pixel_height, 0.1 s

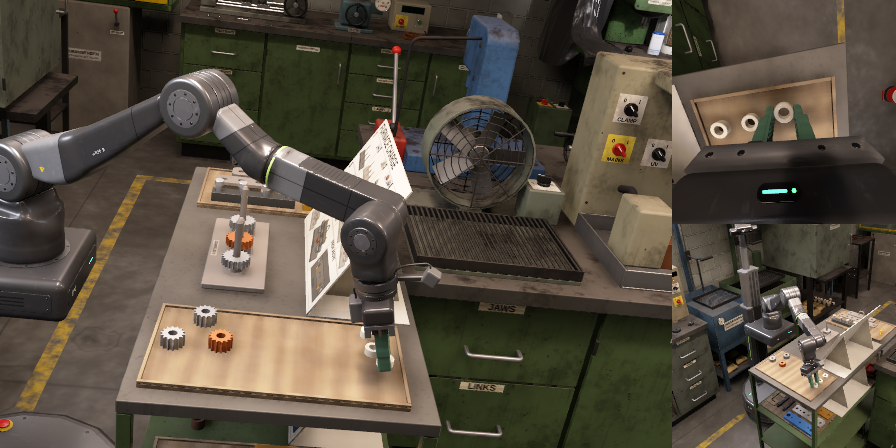R 170 696 1050, 24 97 -1, -5 0 -100, 27. Base. Camera 737, 5 41 91, 99 -13 0

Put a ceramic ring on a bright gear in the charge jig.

R379341064500500500492 B500500500
